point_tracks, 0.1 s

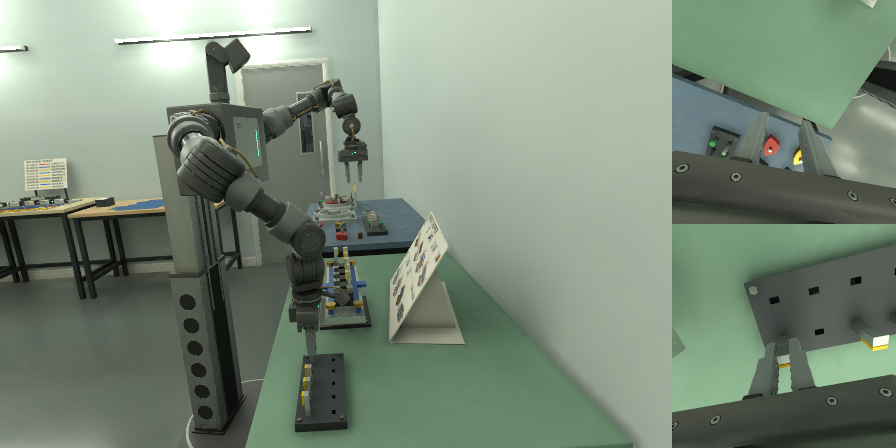R -58 297 933, 6 97 24, 1 23 -97, 13. L 73 -178 1559, 6 97 23, -98 11 -18, 36. Base. Camera 552, -6 -97 -23
0: (306.9, 300.8, 0.905)
1: (311.0, 343.4, 0.950)
2: (310.4, 351.0, 0.917)
10: (351.6, 148.1, 1.531)
11: (346.3, 179.2, 1.554)
12: (360.0, 177.9, 1.564)
base: (0.000, 0.000, 0.000)

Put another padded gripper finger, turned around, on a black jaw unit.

0: (306.6, 297.3, 0.903)
1: (310.7, 341.6, 0.941)
2: (310.3, 346.1, 0.922)
